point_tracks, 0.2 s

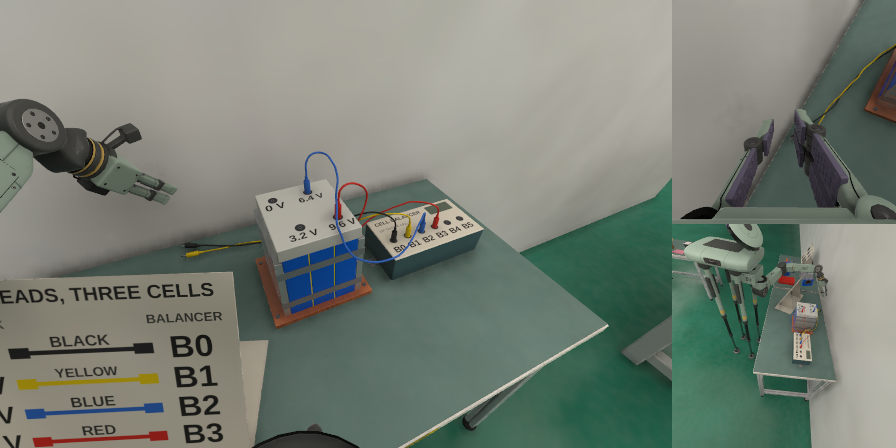R -380 -76 616, 15 19 97, 79 56 -23, 26. Base. Head -15 41. Camera 554, 0 -75 -66
0: (105.9, 165.9, 0.499)
1: (150.7, 181.8, 0.621)
2: (164.6, 193.1, 0.610)
base: (0.000, 0.000, 0.000)
head: (-0.262, 0.720)

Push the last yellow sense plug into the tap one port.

0: (114.4, 169.3, 0.515)
1: (155.1, 190.3, 0.635)
2: (166.4, 202.7, 0.621)
